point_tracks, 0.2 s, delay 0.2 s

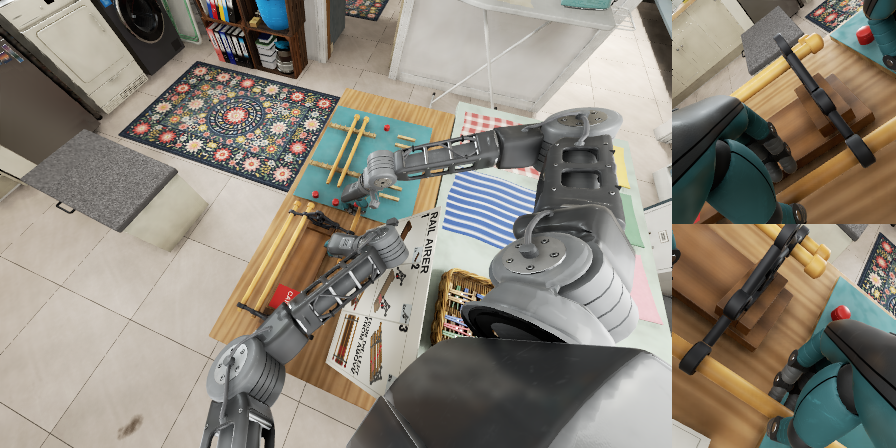R 76 -43 754, 31 49 82, -89 -16 43, 9, tips 14 35 124, 24 59 125, 6 59 125, -10 43 55. L 20 85 688, 0 43 90, 93 34 -15, 28, tips 15 -25 124, 24 -68 126, 7 -69 126, -10 -40 66. Base. Camera 1588, 0 -42 -91
0: (348.3, 188.3, 0.656)
1: (361.7, 210.8, 0.748)
2: (353.6, 209.6, 0.760)
3: (0.014, 0.035, 0.124)
4: (0.024, 0.059, 0.125)
5: (0.006, 0.059, 0.125)
6: (-0.010, 0.043, 0.055)
10: (343.0, 236.0, 0.580)
11: (348.9, 253.3, 0.685)
12: (334.3, 247.8, 0.692)
13: (0.015, -0.025, 0.124)
14: (0.024, -0.068, 0.126)
15: (0.007, -0.069, 0.126)
16: (-0.010, -0.040, 0.066)
base: (0.000, 0.000, 0.000)

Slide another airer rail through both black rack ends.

0: (345.0, 194.2, 0.648)
1: (357.7, 216.1, 0.741)
2: (352.1, 215.3, 0.750)
3: (0.015, 0.055, 0.116)
4: (0.022, 0.051, 0.122)
5: (0.005, 0.048, 0.120)
6: (-0.010, 0.043, 0.056)
10: (342.9, 236.9, 0.585)
11: (348.9, 253.9, 0.690)
12: (334.3, 248.3, 0.698)
16: (-0.010, -0.041, 0.065)
